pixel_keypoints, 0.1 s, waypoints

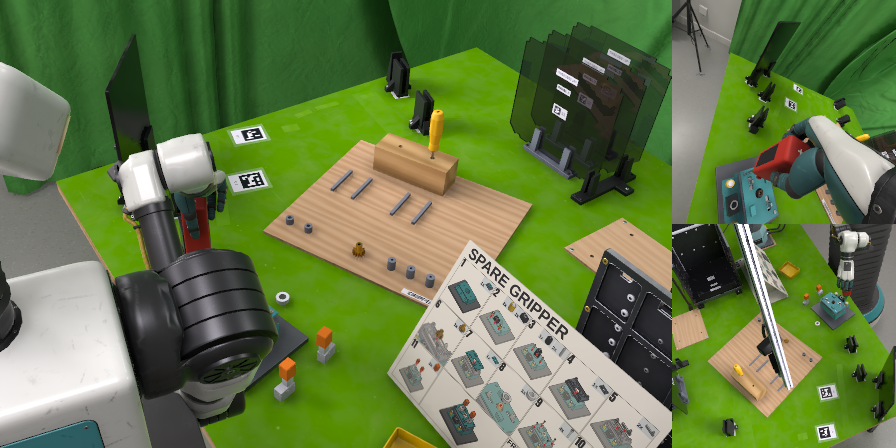R -237 -4 1229, -2 76 65, -9 -64 76, 36, tips 14 22 124, 21 72 126, 4 74 126, -12 62 121, -28 67 109. Base. Camera 1088, 3 -75 -66

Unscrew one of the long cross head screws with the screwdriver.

R351407499358506504360482495t505539485i499476492m500486495r500500500l500500500 B500500500
